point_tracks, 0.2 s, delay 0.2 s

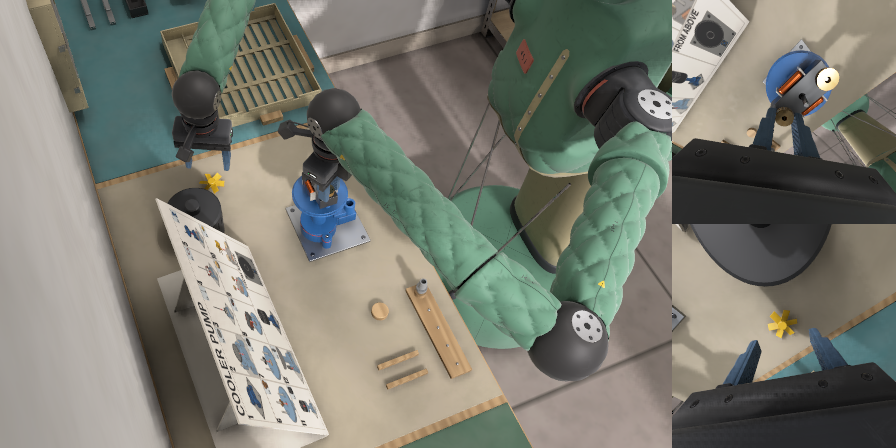R -268 -128 1521, -5 53 85, -100 -7 -2, 68. L -13 -65 1355, -5 53 85, 57 -68 46, 23. Base. Camera 1306, 5 -53 -85
0: (200.7, 124.7, 1.419)
1: (227.9, 163.1, 1.522)
2: (185.7, 160.2, 1.520)
10: (330.6, 148.3, 1.253)
11: (334.5, 180.3, 1.365)
12: (321.2, 195.7, 1.345)
base: (0.000, 0.000, 0.000)

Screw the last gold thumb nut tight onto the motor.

0: (200.8, 124.9, 1.419)
1: (228.0, 163.2, 1.522)
2: (185.8, 160.4, 1.520)
10: (328.8, 150.0, 1.254)
11: (335.1, 189.3, 1.357)
12: (317.7, 190.6, 1.354)
